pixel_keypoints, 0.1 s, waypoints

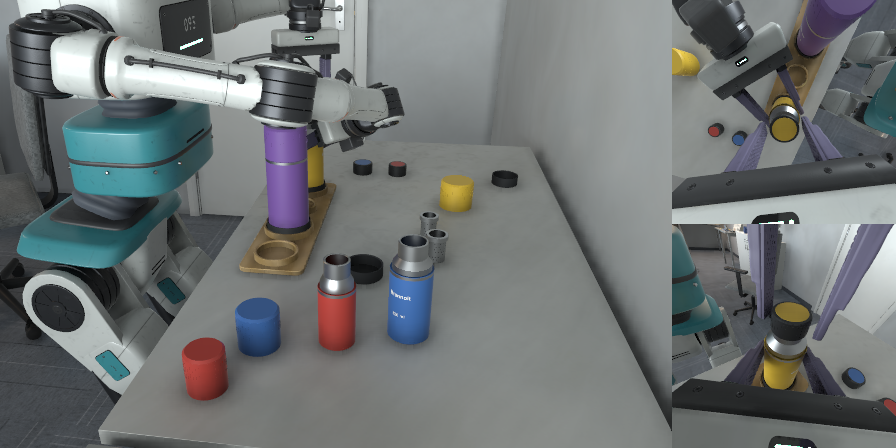R -62 -166 1261, -58 17 80, 75 -28 60, 68. L -60 -234 1227, 0 90 43, -93 16 -33, 65. Base. Camera 501, 0 -90 -43

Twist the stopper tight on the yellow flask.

R503359500456389503485379498 L469244500463340482477325518 B500500500
